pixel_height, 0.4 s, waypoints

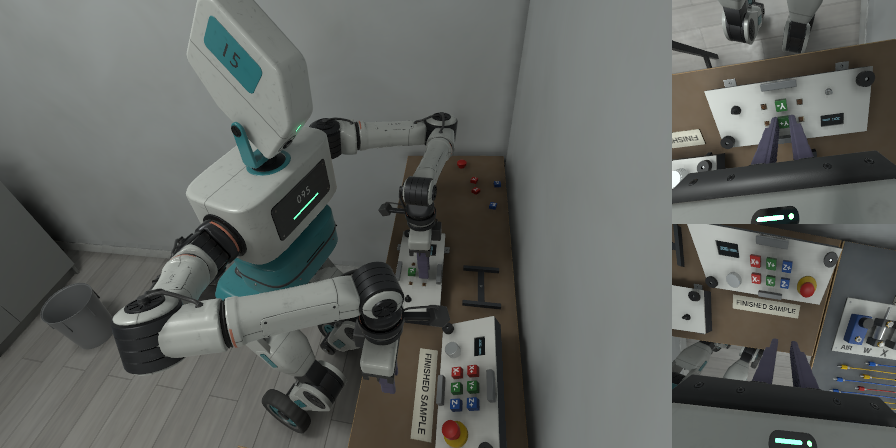R -14 699 346, 0 100 0, -24 0 -97, 23. L 101 815 688, 3 100 -2, 24 1 97, 19. Base. Camera 868, -11 67 74, 99 16 0

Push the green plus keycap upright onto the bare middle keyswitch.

R389377169500500500500 L423268049502500502490 B500500500
